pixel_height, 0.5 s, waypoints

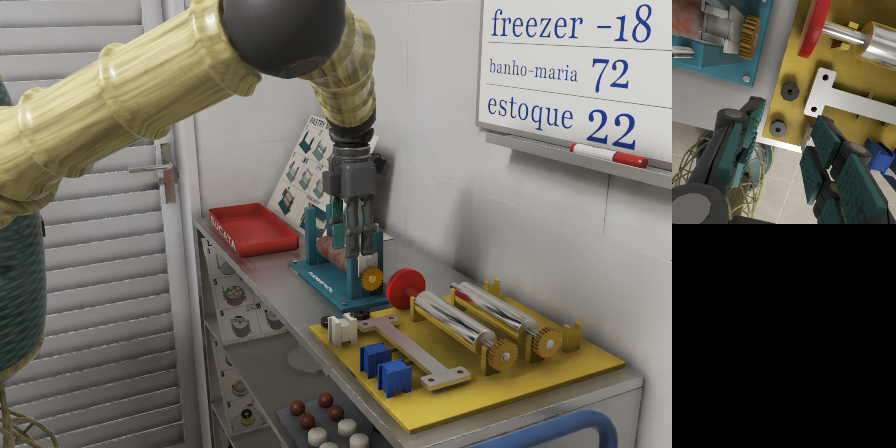R 22 383 1105, 0 100 -1, 42 -1 -91, 44. Base. Camera 546, -1 30 95, 100 2 0

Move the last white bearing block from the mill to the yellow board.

R363206197501500500500 B500500500
